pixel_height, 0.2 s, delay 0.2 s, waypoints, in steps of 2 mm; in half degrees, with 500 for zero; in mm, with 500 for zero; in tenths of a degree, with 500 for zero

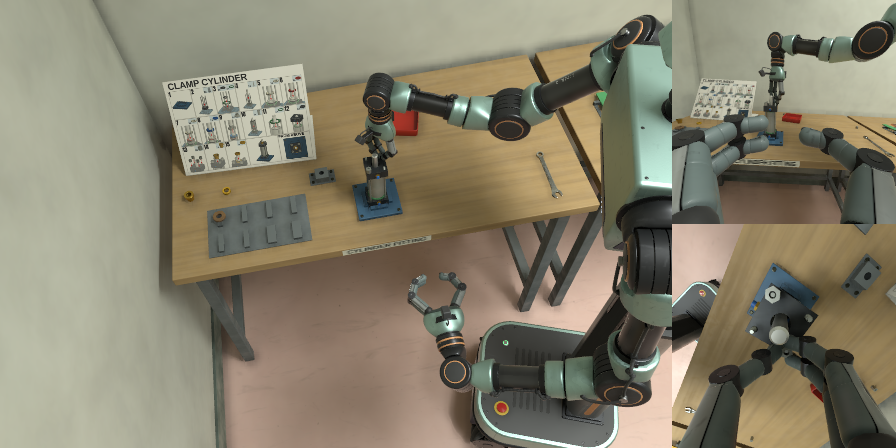R 12 1277 1054, 0 100 0, -70 0 72, 0, tips 0 -10 145, 12 6 146, -12 8 147. L 112 1237 651, -17 -11 98, 99 0 17, 29, tips 0 24 129, 12 -23 131, -12 -23 131. Base. Camera 2317, -7 84 54, 100 9 0

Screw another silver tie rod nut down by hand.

R380152521500576501501t500506497i500497499m500494498 L431274540500500500499t500501500i500500500m500500500 B500500500
